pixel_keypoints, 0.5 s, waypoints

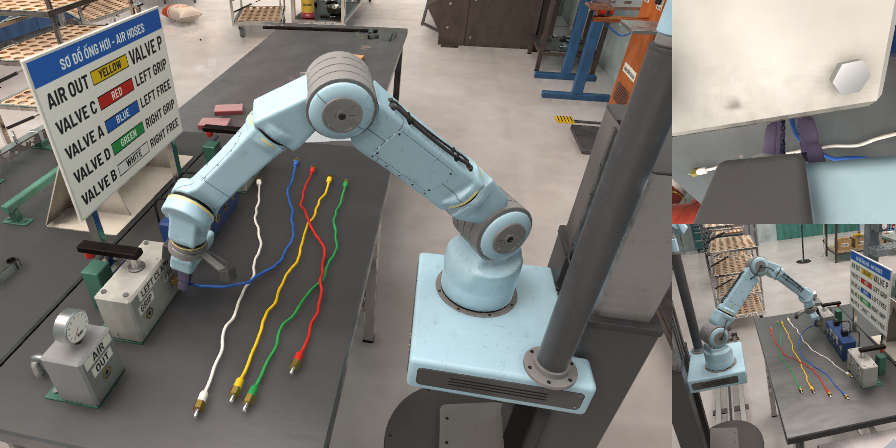R -298 115 950, -26 76 60, 21 -56 80, 13. Base. Camera 692, 0 -82 -58

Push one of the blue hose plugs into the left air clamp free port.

R349517502342590507347580497 B500500500
